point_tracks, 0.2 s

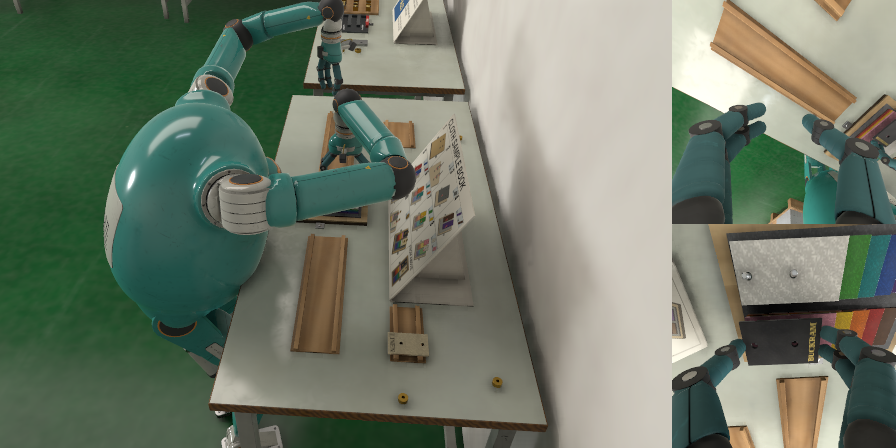R 23 -126 1558, -2 76 65, -100 -6 4, 81, tips 0 -52 145, 12 46 147, -12 46 147. L -16 -417 1705, -1 77 64, 44 57 -69, 40, tips 0 29 145, 12 -28 146, -12 -28 146. Base. Camera 1813, 1 -77 -64
0: (344.9, 141.1, 1.480)
1: (361.5, 178.9, 1.556)
2: (325.3, 176.8, 1.560)
3: (0.000, -0.052, 0.145)
4: (0.012, 0.046, 0.147)
5: (-0.012, 0.046, 0.147)
10: (330.1, 47.9, 1.629)
11: (334.1, 90.2, 1.685)
12: (325.5, 82.2, 1.726)
13: (0.000, 0.029, 0.145)
14: (0.012, -0.028, 0.146)
15: (-0.012, -0.028, 0.146)
base: (0.000, 0.000, 0.000)

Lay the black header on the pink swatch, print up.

0: (344.8, 141.8, 1.481)
1: (358.6, 179.4, 1.558)
2: (327.9, 177.6, 1.561)
3: (0.000, -0.044, 0.145)
4: (0.012, 0.041, 0.147)
5: (-0.012, 0.041, 0.147)
13: (0.000, 0.029, 0.146)
14: (0.012, -0.027, 0.146)
